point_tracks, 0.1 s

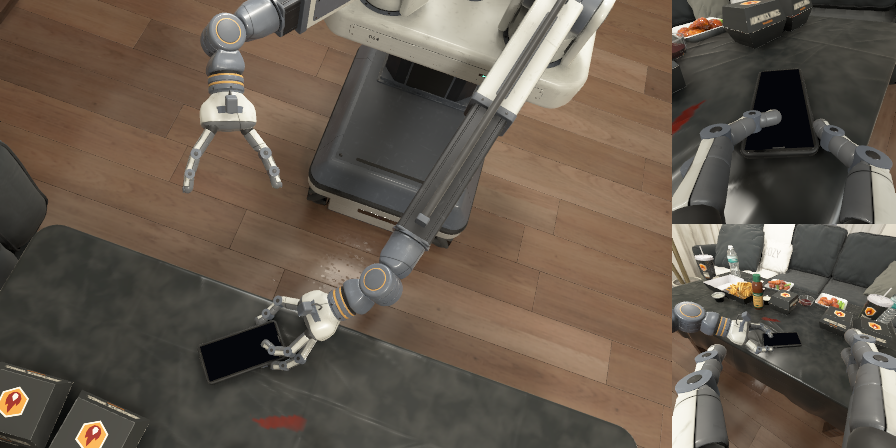R -174 -71 988, 7 100 0, -95 6 -31, 126, tips 0 -75 145, 12 74 147, -12 74 147. L -130 219 1119, -87 44 23, -31 -84 44, 53, tips 0 41 145, 12 -11 141, -12 -49 147. Camera 1692, 12 -39 -91
0: (226.8, 109.7, 0.988)
1: (274.1, 178.9, 1.011)
2: (187.1, 182.6, 0.966)
3: (0.000, -0.075, 0.145)
4: (0.012, 0.074, 0.147)
5: (-0.012, 0.074, 0.147)
10: (321.3, 312.1, 1.092)
11: (262.2, 320.2, 1.135)
12: (272.3, 355.9, 1.103)
13: (0.000, 0.041, 0.145)
14: (0.012, -0.011, 0.141)
15: (-0.012, -0.049, 0.147)

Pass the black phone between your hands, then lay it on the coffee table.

10: (320.7, 312.8, 1.094)
11: (262.9, 324.4, 1.135)
12: (270.9, 352.7, 1.109)
13: (0.000, 0.013, 0.140)
15: (-0.012, -0.009, 0.139)
